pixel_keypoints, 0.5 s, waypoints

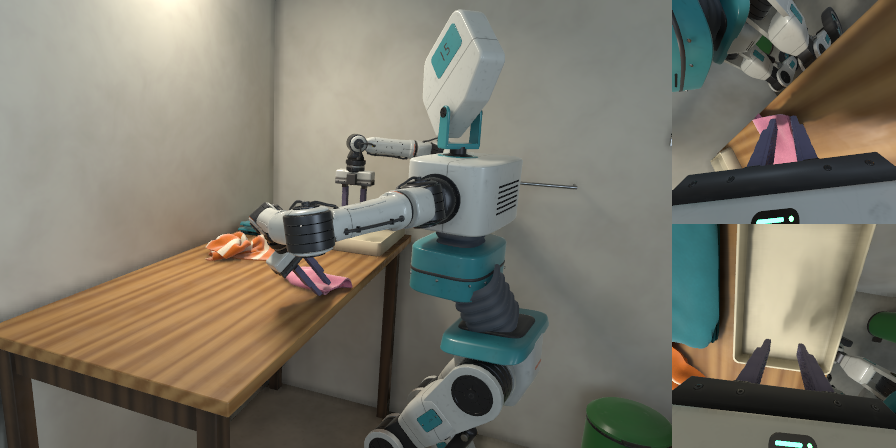R 60 -23 1775, -4 97 23, 93 12 -35, 49. L -40 161 1325, 48 67 56, -62 72 -32, 26. Base. Camera 1290, 4 -97 -23

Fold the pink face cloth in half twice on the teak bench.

L453541487474593489482576487
